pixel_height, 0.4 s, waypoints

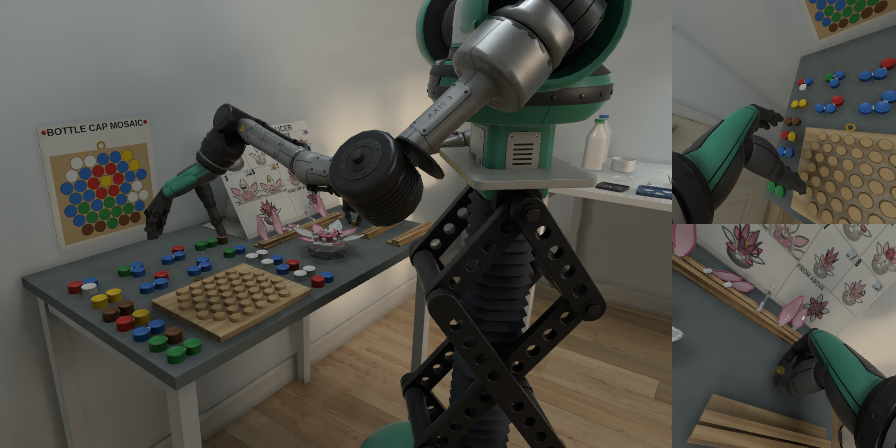R 55 461 1379, -1 100 0, -76 -1 65, 4, tips 15 33 125, 16 60 126, 7 43 74, -10 40 66, -21 39 59. L -270 310 867, 0 100 0, 100 0 0, 96, tips 15 12 123, 21 -106 124, 4 -106 125, -13 -107 122, -28 -104 102. Base. Camera 476, 0 32 95, 100 -1 0

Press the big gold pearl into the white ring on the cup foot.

R353220015500500500497t501507498i501493498m500500495r500500495l500500496 L188229166500500500500 B500500500
